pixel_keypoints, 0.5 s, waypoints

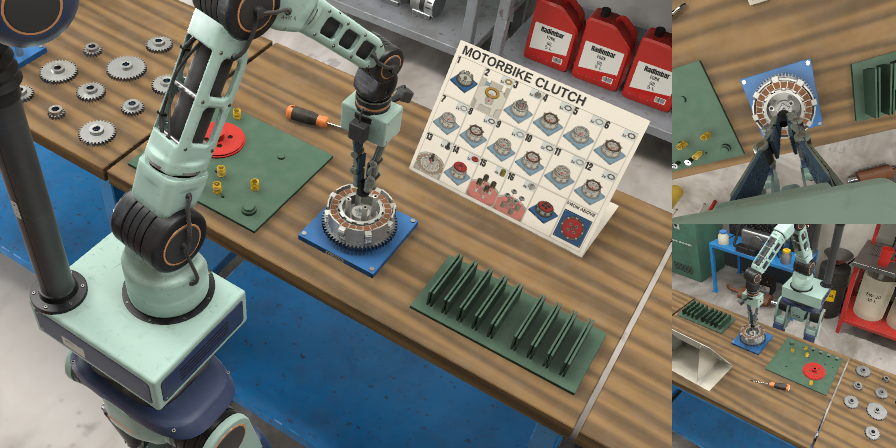R 55 -88 1585, -6 69 72, 83 44 -36, 13. Base. Camera 2113, 5 -69 -72

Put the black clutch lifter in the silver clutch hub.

R532373510523440508531446511 B500500500
